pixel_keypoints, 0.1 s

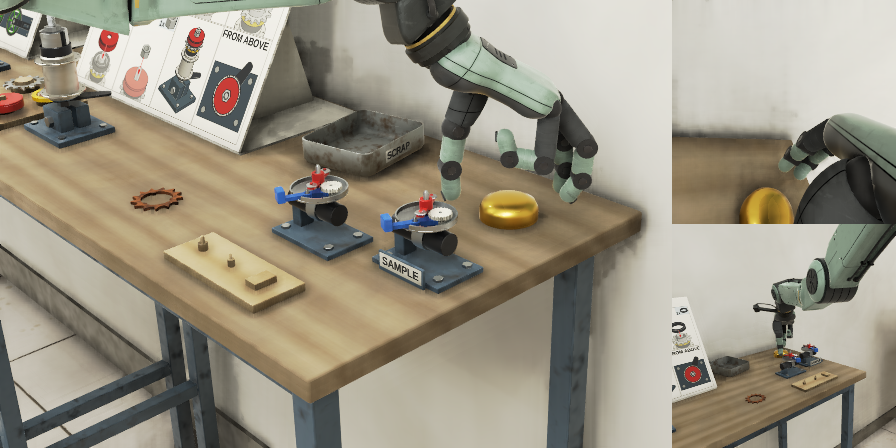R 174 -42 1093, 5 90 44, 100 -3 -6, 95, tips 19 -1 149, 30 112 151, 8 115 150, -13 49 79. Camera 484, -5 -90 -43

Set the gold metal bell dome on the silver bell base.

R673281504618451503722448504t500505500i500495500m500493500r500500499
